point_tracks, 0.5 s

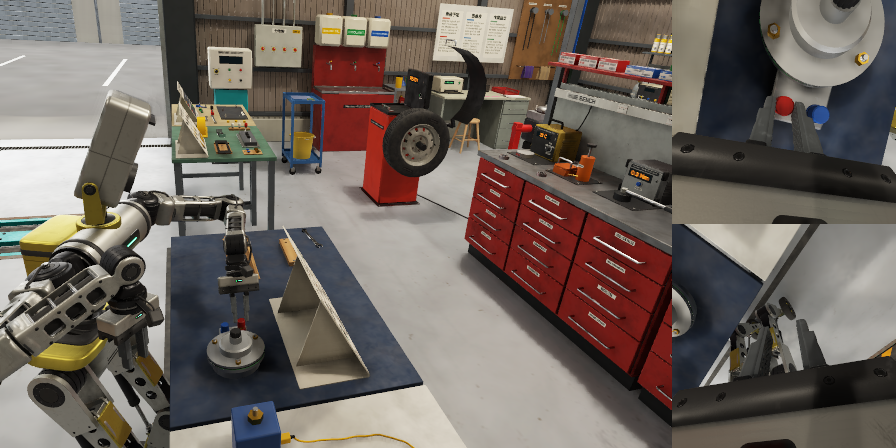R -399 264 950, -6 91 41, -39 35 -85, 29. L -272 268 1366, 9 99 -6, -95 7 -30, 20. Base. Camera 886, 6 -91 -41
0: (127.5, 305.1, 0.901)
1: (143.5, 348.6, 0.971)
2: (124.9, 363.3, 0.929)
10: (236.8, 274.7, 1.373)
11: (232.8, 317.6, 1.360)
12: (247.0, 315.8, 1.373)
base: (0.000, 0.000, 0.000)

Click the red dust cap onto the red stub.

0: (127.5, 304.9, 0.901)
1: (143.5, 348.5, 0.971)
2: (124.9, 363.2, 0.929)
10: (236.8, 276.7, 1.377)
11: (236.4, 319.0, 1.368)
12: (243.5, 318.1, 1.374)
